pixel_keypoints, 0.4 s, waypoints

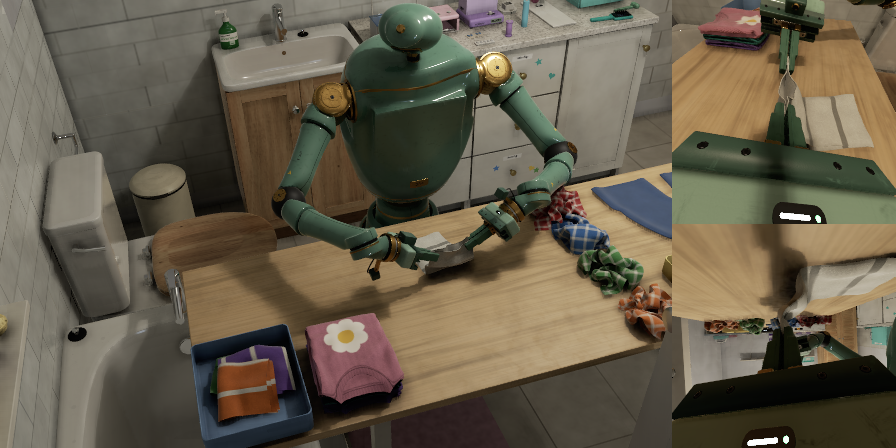R 243 80 1749, 85 16 50, -40 -42 82, 3. L 340 51 1776, -80 60 0, -31 -42 85, 3. Base. Camera 1243, -7 -78 -62

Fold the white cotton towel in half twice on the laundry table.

R560545494600558497594546498 L671494497630529498636540497 B500500500
